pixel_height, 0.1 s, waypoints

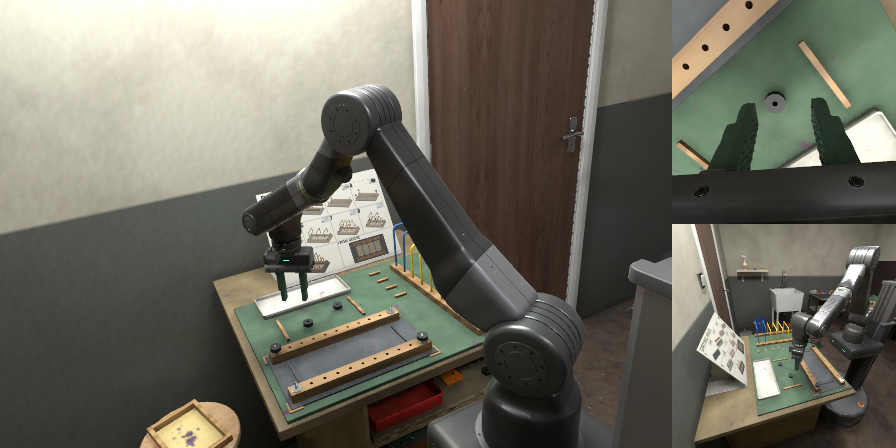R -159 568 985, 0 100 -1, -99 0 17, 40. Base. Camera 690, -4 37 93, 99 10 0

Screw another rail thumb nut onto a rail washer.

R300296101501464500500 B500499500
